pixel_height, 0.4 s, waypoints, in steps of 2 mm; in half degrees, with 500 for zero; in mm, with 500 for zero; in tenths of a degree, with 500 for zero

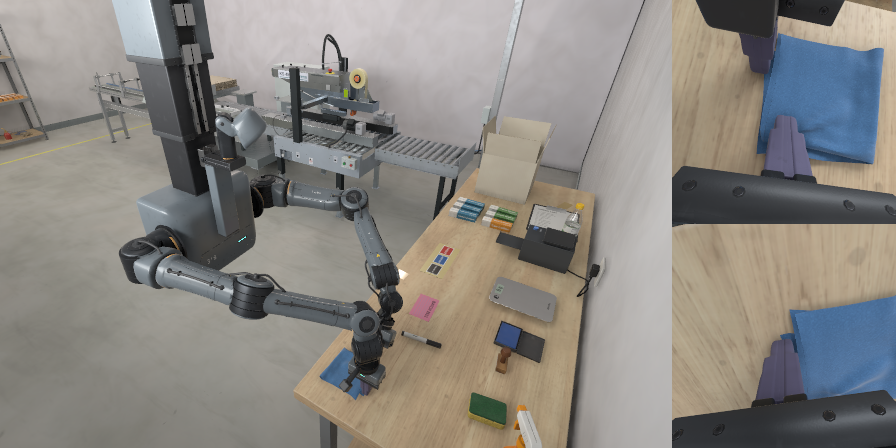R 94 983 665, 5 99 9, -84 0 54, 0. L 107 977 750, -31 82 -47, -84 0 55, 0. Base. Camera 1898, 0 53 85, 100 0 0

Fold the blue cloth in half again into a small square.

R366388456500500500501 L369358459501500500501 B500500500
